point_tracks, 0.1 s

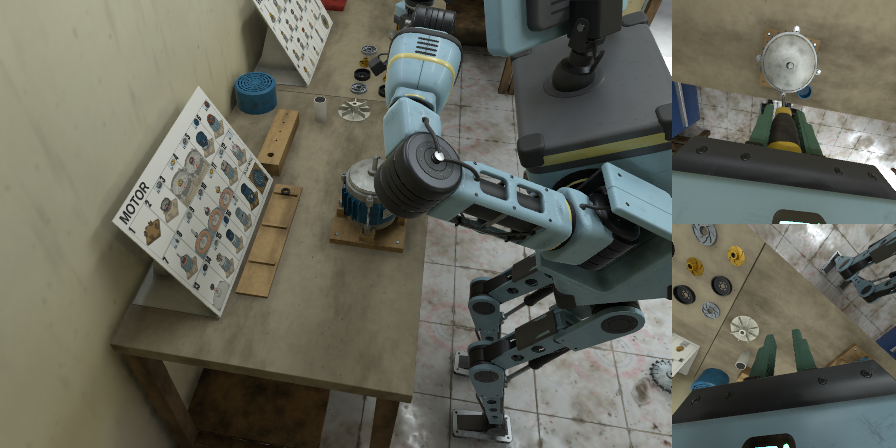R 194 -429 1331, -1 67 74, 64 57 -51, 24. L 145 -190 1040, -8 67 74, 21 -71 67, 29. Base. Camera 927, 1 -67 -74
0: (417.4, 8.3, 1.242)
1: (405.4, 50.9, 1.342)
2: (417.7, 57.9, 1.320)
10: (420.2, 74.0, 0.952)
11: (409.4, 120.1, 1.057)
12: (406.5, 134.6, 1.024)
base: (0.000, 0.000, 0.000)

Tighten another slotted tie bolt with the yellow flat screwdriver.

0: (417.5, 8.2, 1.242)
1: (405.5, 50.8, 1.342)
2: (417.8, 57.8, 1.320)
10: (420.6, 69.1, 0.944)
11: (409.0, 120.5, 1.039)
12: (407.8, 126.4, 1.025)
